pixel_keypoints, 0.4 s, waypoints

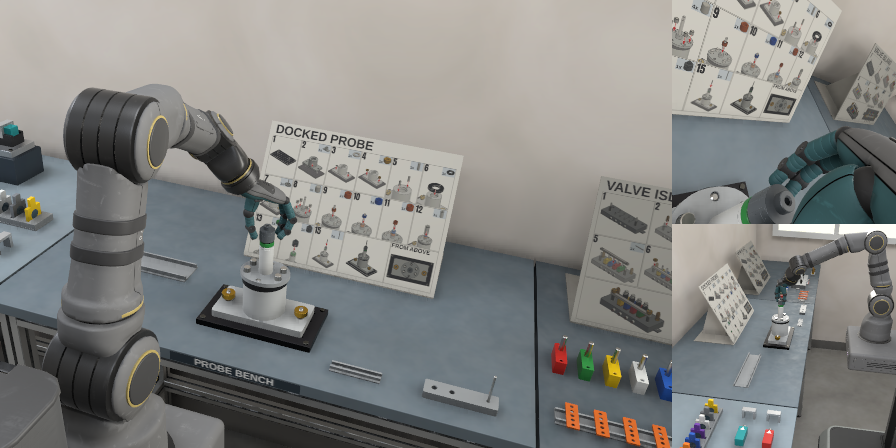R -121 14 1093, -10 87 48, 93 -9 36, 33, tips 13 17 104, 20 63 106, 5 62 106. Base. Camera 1592, 9 -87 -48

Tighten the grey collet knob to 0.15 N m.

R434418498422521485438501512t500500500m500500500 B500500500
